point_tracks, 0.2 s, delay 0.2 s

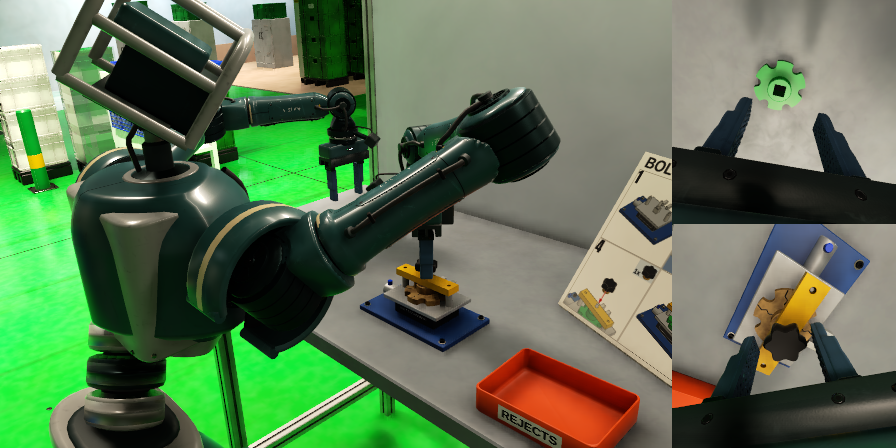R 154 68 1007, 6 93 37, 11 -38 92, 52. L 24 -76 1378, 6 93 37, -80 27 -54, 62. Base. Camera 555, -6 -93 -37
0: (424.5, 196.5, 0.962)
1: (425.6, 272.1, 0.974)
2: (424.4, 253.5, 1.040)
10: (342.3, 140.7, 1.334)
11: (331.3, 195.0, 1.356)
12: (358.9, 186.6, 1.400)
base: (0.000, 0.000, 0.000)

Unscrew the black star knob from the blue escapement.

0: (424.5, 196.5, 0.963)
1: (408.9, 268.9, 0.989)
2: (440.5, 256.5, 1.026)
10: (342.3, 140.4, 1.333)
11: (331.3, 194.9, 1.356)
12: (359.0, 186.4, 1.400)
